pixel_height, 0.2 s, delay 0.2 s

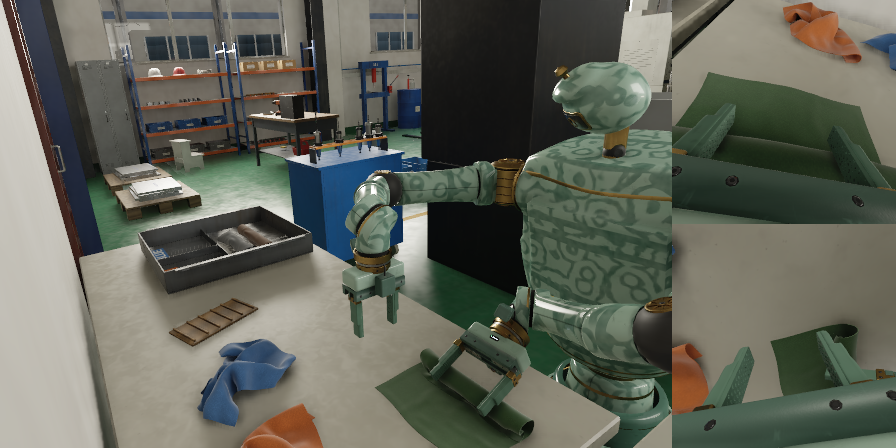R 46 459 741, 0 100 0, 85 0 52, 68. L 180 535 636, -76 44 -47, -52 0 85, 100. Base. Camera 570, -2 32 95, 100 7 0

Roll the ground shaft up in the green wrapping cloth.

R375322112 L450397026500500499500
